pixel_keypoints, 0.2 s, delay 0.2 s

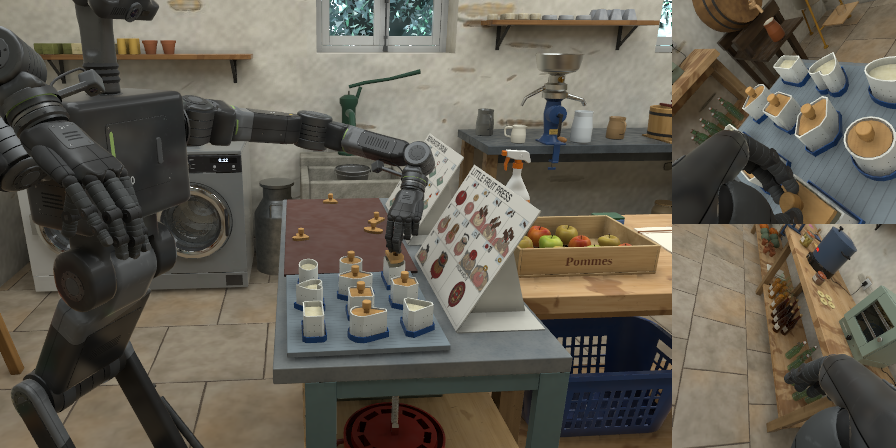R -278 14 667, 0 95 32, 89 15 -43, 96, tips 15 -12 123, 21 106 124, 4 106 125, -13 107 122, -28 104 102. L 146 53 1344, -3 95 31, 37 -28 89, 10, tips 16 -34 124, 24 -60 125, 6 -59 125, -10 -43 56, -22 -42 51. Base. Camera 587, 0 -95 -32

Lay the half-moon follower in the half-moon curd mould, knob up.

R254366500235505500304527500 L563469504560538500557542507t501491497i499505499m500503499r500500500l500500500 B500500500
